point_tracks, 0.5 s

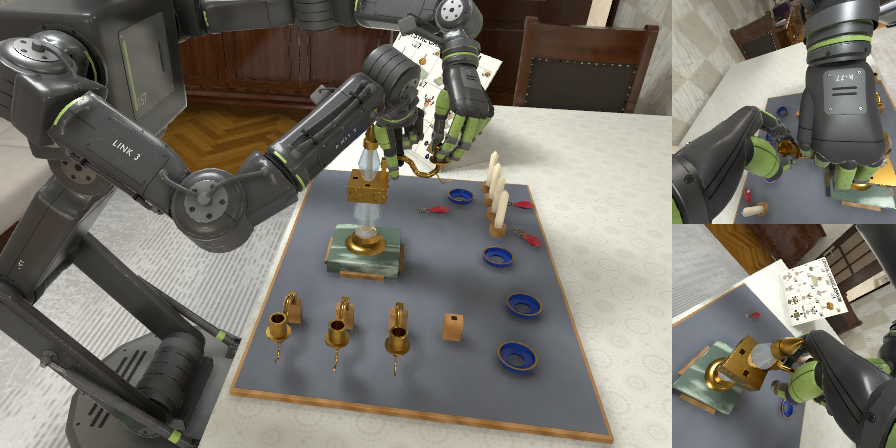R 100 -101 907, 16 81 56, 10 -58 81, 27, tips 15 26 124, 24 68 126, 5 68 126, -10 40 65, -22 40 58. L 178 -123 885, -24 86 46, -31 -51 80, 16, tips 15 -29 124, 25 -58 125, 7 -60 125, -10 -43 56, -22 -42 51. Base. Camera 616, 1 -84 -54
0: (385.7, 98.3, 0.839)
1: (393.0, 171.1, 0.888)
2: (393.3, 157.6, 0.926)
3: (0.015, 0.026, 0.124)
4: (0.024, 0.068, 0.126)
5: (0.005, 0.068, 0.126)
6: (-0.010, 0.040, 0.065)
7: (-0.022, 0.040, 0.058)
10: (467.0, 79.2, 0.830)
11: (436.5, 145.2, 0.899)
12: (446.7, 153.9, 0.870)
13: (0.015, -0.029, 0.124)
14: (0.025, -0.058, 0.125)
15: (0.007, -0.060, 0.125)
16: (-0.010, -0.043, 0.056)
17: (-0.022, -0.042, 0.051)
base: (0.000, 0.000, 0.000)

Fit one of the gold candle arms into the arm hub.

0: (385.7, 98.3, 0.841)
1: (393.0, 171.4, 0.888)
2: (393.4, 157.1, 0.929)
3: (0.015, 0.024, 0.125)
4: (0.024, 0.069, 0.126)
5: (0.006, 0.069, 0.126)
6: (-0.010, 0.040, 0.066)
7: (-0.021, 0.039, 0.060)
10: (466.7, 78.9, 0.829)
11: (438.2, 146.7, 0.893)
12: (444.0, 151.7, 0.876)
13: (0.018, -0.060, 0.111)
14: (0.021, -0.042, 0.119)
15: (0.006, -0.045, 0.118)
16: (-0.011, -0.044, 0.055)
17: (-0.021, -0.041, 0.051)
